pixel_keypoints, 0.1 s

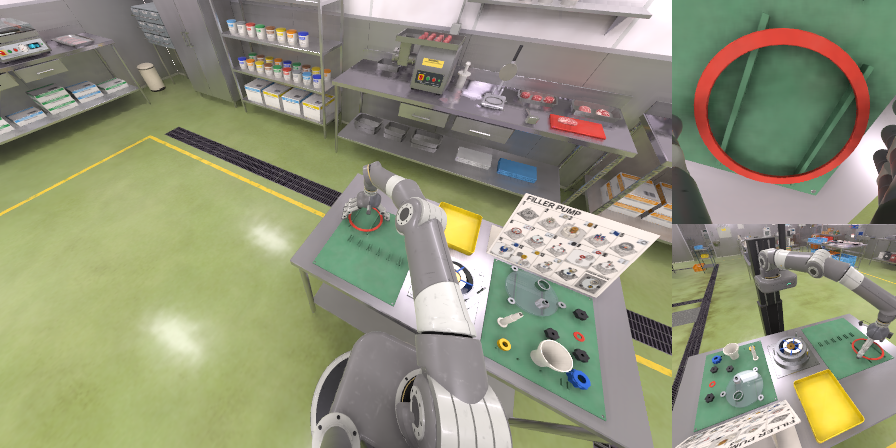R 150 -39 1140, -2 60 80, -99 -14 9, 152, tips 0 -110 164, 30 108 166, 0 107 166, -30 109 166. Base. Camera 911, 0 -60 -80

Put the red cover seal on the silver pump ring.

R531464503545492503512485502t500499499i500500500m500501500r500500500 B500500500
